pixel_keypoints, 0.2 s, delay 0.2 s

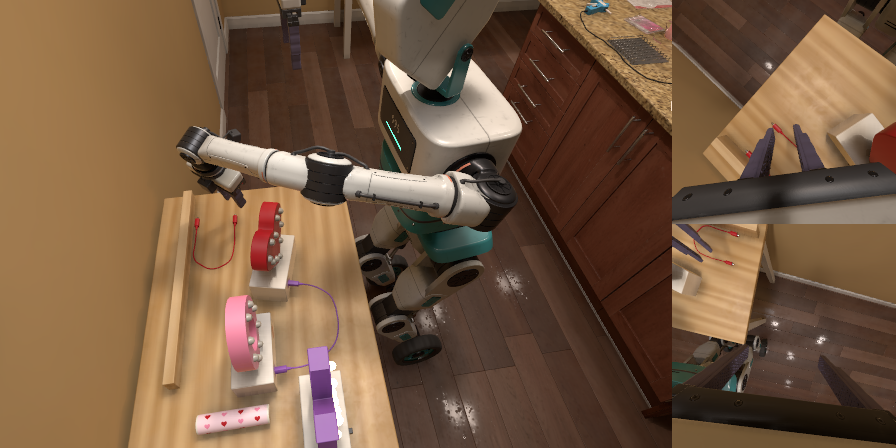R -122 -476 1066, -1 59 80, -25 -78 57, 128. L -271 -68 1039, 6 36 93, 85 46 -24, 35. Base. Camera 927, 1 -59 -80

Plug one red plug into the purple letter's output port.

R451173500 L389445555406475558386472542 B500500500
